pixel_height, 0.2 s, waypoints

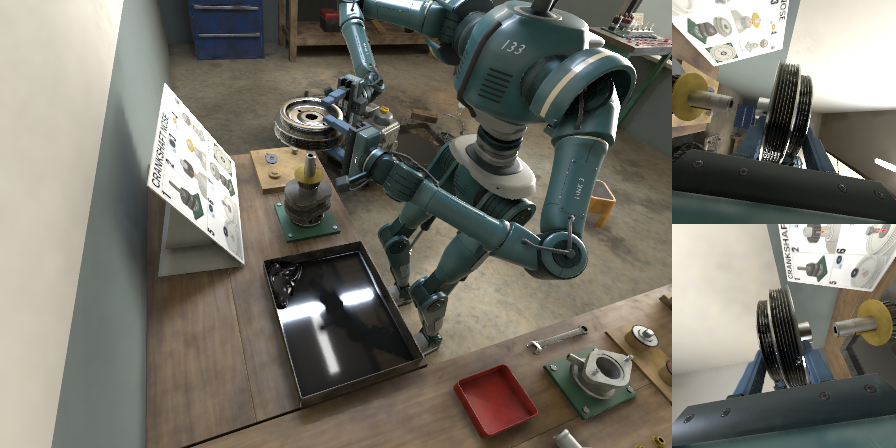R 19 400 765, -56 -1 -83, -2 100 -1, 47. L 26 400 683, -69 -1 72, 2 -100 0, 47. Base. Camera 699, 7 70 71, 99 -11 0

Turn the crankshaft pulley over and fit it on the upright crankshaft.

R325111303499500502490 L328131302500500502490 B501501500
